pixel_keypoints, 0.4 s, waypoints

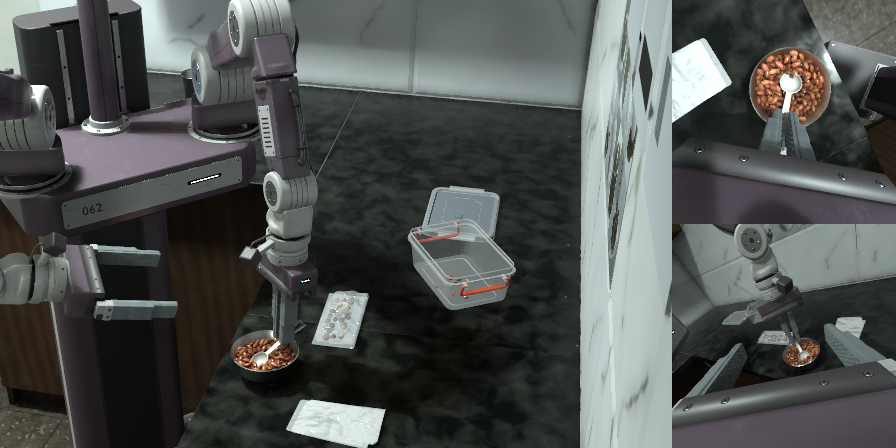R -266 89 1507, 89 6 46, 34 59 -73, 110. L -86 179 1645, -6 88 46, -55 -42 73, 9. Camera 1036, 1 -87 -49

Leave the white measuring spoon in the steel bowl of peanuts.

R244583500 L450568500443657499451667501
